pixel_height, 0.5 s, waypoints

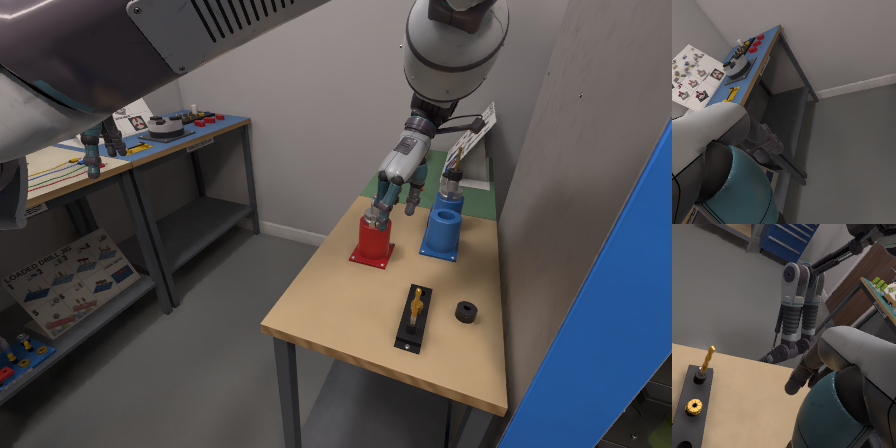R 138 338 613, 0 100 0, -73 0 -69, 46, tips 22 14 153, 22 106 155, 8 54 93. L -515 266 718, 0 100 0, 20 0 -98, 119, tips 21 13 152, 30 -130 154, 6 -130 154. Base. Camera 538, 1 51 86, 100 -2 0

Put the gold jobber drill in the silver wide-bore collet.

R417255178499496500477t500512500i500484500m500500500 L106158272500500500500 B500500500
